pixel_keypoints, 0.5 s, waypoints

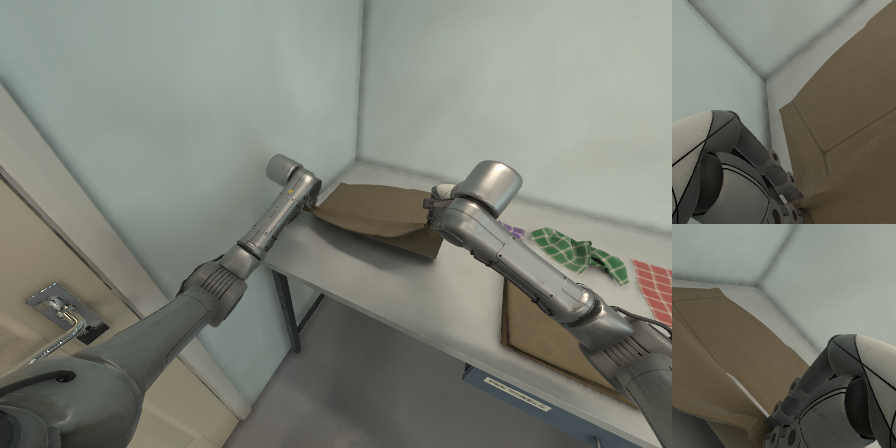R 249 -3 641, 2 66 75, 9 -75 66, 0, tips 17 41 135, 23 57 136, 6 58 135, -11 52 132. L -88 -71 882, -2 67 74, -36 68 -64, 0, tips 17 -41 135, 24 -57 136, 5 -56 136, -11 -51 132. Base. Head 9 40. Camera 1412, 0 -76 -65

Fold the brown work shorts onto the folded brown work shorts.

R616424495601484500600475499t504535484i498479491m500491495r500500500 L473425500474469502476464501t504466484i497519491m500510495r500500500 B500500500 E501500
